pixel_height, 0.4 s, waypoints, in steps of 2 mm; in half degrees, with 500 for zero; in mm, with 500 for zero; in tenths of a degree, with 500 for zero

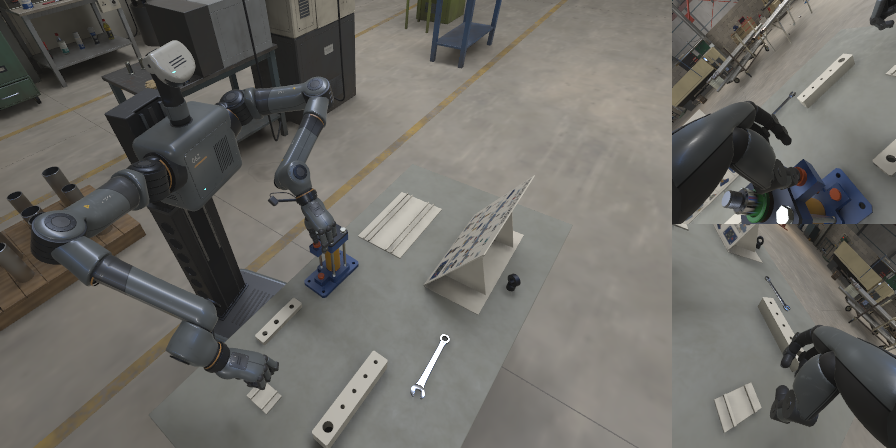R -245 908 392, 0 100 1, 100 0 -6, 14, tips 17 26 108, 26 67 109, 6 44 75, -13 41 67. L -92 834 761, 3 100 -4, -66 5 75, 19, tips 17 -22 124, 26 -71 125, 6 -44 75, -13 -40 67. Base. Camera 1839, -4 70 71, 100 6 0

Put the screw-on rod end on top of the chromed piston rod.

R257376465500500500501t500499500i500500500m500500499r500500499 L321226532500489500501t500500500i500500500m500500500r500500500 B500500500
